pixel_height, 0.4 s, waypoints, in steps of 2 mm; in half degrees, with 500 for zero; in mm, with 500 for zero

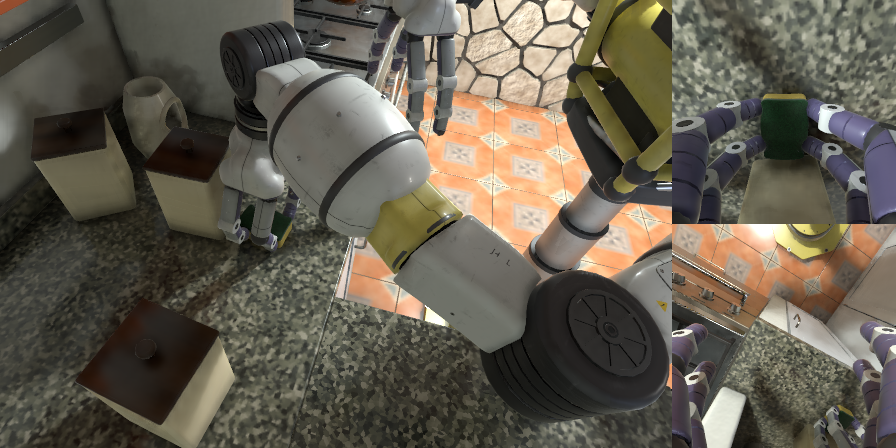R 174 470 747, 0 100 0, 27 0 -96, 202, tips 29 -117 235, 29 116 235, -29 116 235, -29 -116 235. L -99 609 493, -6 100 1, -35 -1 -94, 52, tips 29 39 235, 29 -39 235, -29 -38 235, -29 39 235. Camera 1538, 5 78 63, 100 -6 0

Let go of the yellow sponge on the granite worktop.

R403091534500500500500 L285221468501542499485t500497499i500503499m500503499r500497499
